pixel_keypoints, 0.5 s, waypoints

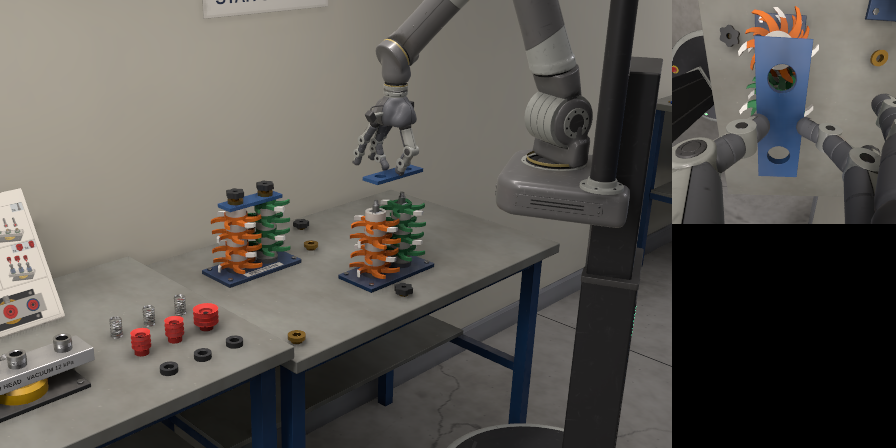R 142 -151 2148, -2 93 36, -69 -27 67, 27, tips 0 -27 176, 30 95 176, 0 23 178, -30 98 175. Base. Camera 903, 1 -94 -35

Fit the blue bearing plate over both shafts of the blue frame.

R553363498556434500546430495t500515495i500500500m500476491r500500500 B500500500
